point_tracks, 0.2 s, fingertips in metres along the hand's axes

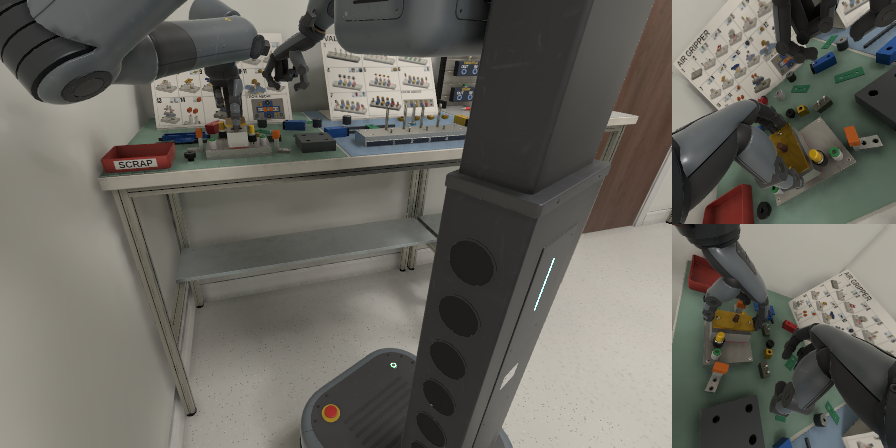R -121 -338 861, -2 88 48, -92 -21 34, 21, tips 17 21 108, 26 72 109, 6 44 75, -13 40 67. L -239 -251 814, 0 88 47, 29 45 -84, 76, tips 16 -3 124, 28 -95 124, 6 -96 125, -13 -42 57. Base. Camera 1104, 1 -88 -48
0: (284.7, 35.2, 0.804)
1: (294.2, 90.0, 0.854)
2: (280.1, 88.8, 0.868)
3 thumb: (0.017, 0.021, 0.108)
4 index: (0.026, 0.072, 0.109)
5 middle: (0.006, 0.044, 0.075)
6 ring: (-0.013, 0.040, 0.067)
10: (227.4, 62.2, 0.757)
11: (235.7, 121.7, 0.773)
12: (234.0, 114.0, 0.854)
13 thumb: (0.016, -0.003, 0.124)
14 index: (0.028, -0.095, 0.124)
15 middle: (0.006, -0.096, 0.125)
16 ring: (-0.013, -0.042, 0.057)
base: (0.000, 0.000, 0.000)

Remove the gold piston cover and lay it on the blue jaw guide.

0: (284.8, 35.0, 0.803)
1: (294.2, 89.8, 0.853)
2: (280.3, 88.7, 0.867)
10: (226.9, 58.8, 0.753)
11: (235.0, 118.1, 0.776)
12: (233.6, 111.8, 0.843)
13 thumb: (0.019, -0.034, 0.121)
14 index: (0.027, -0.079, 0.126)
15 middle: (0.006, -0.079, 0.123)
16 ring: (-0.013, -0.043, 0.057)
